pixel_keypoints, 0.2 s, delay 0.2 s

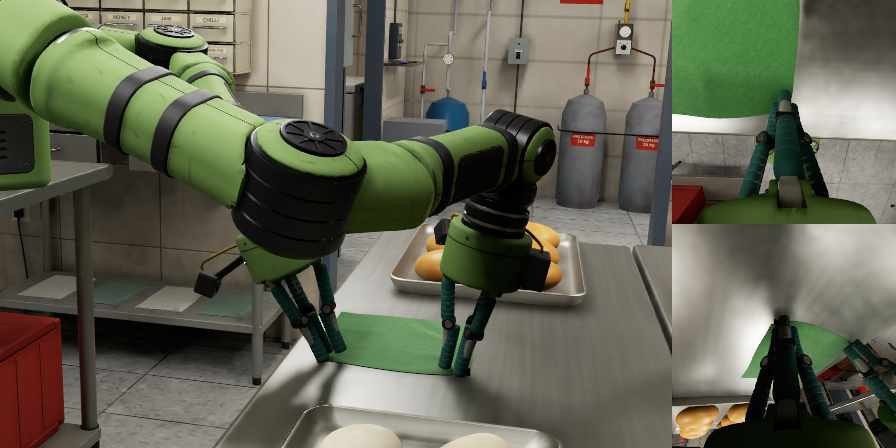R 125 142 922, -21 94 26, -65 6 -76, 8. L -10 130 948, 41 91 12, 27 0 -96, 11. Camera 353, 3 -97 -22

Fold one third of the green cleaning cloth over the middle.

R651546506627703503615708507 L446532507494685510487680504
